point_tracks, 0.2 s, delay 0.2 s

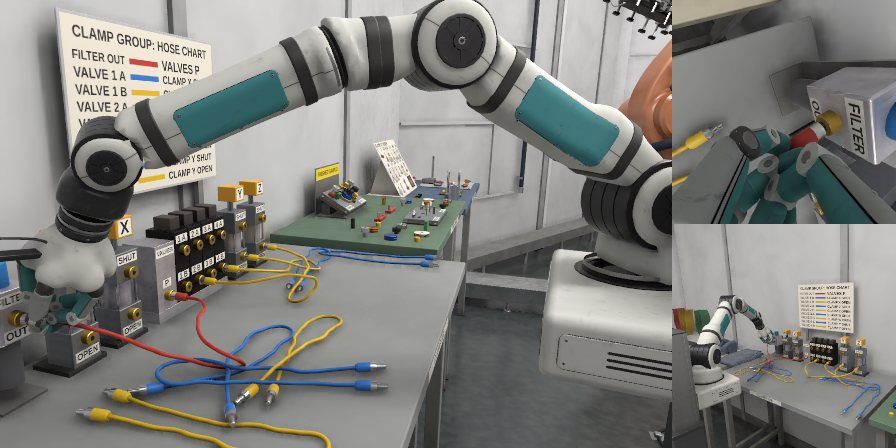R -370 128 649, -47 82 34, 4 -36 93, 10, tips 0 -5 143, -20 7 93, 15 22 147, -4 6 146, 12 4 124. Base. Camera 393, 1 -98 -22
0: (73.5, 247.8, 0.608)
1: (39.2, 329.5, 0.635)
2: (52.5, 316.7, 0.663)
3: (0.000, -0.005, 0.143)
4: (-0.020, 0.007, 0.093)
5: (0.015, 0.022, 0.147)
6: (-0.004, 0.006, 0.146)
7: (0.012, 0.004, 0.124)
base: (0.000, 0.000, 0.000)

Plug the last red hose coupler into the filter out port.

0: (74.4, 244.8, 0.609)
1: (40.5, 325.9, 0.636)
2: (52.8, 314.0, 0.662)
3: (0.000, 0.005, 0.136)
4: (-0.020, 0.007, 0.094)
6: (0.002, -0.005, 0.137)
7: (0.013, 0.004, 0.124)
